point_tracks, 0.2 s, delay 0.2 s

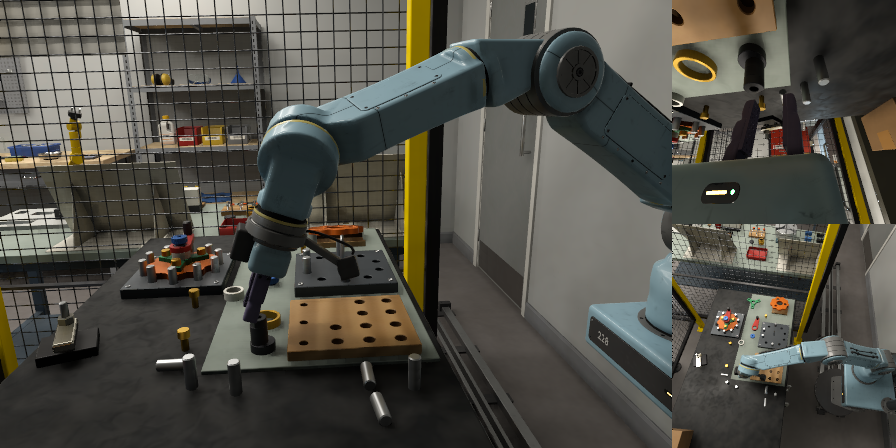R -98 100 571, -31 93 20, 17 26 -95, 29. Base. Camera 318, -3 -96 -27
0: (280.8, 213.0, 0.547)
1: (251.1, 299.9, 0.594)
2: (251.5, 317.7, 0.548)
base: (0.000, 0.000, 0.000)

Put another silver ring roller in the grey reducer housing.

0: (266.4, 240.4, 0.496)
1: (234.6, 332.9, 0.543)
2: (234.6, 357.0, 0.494)
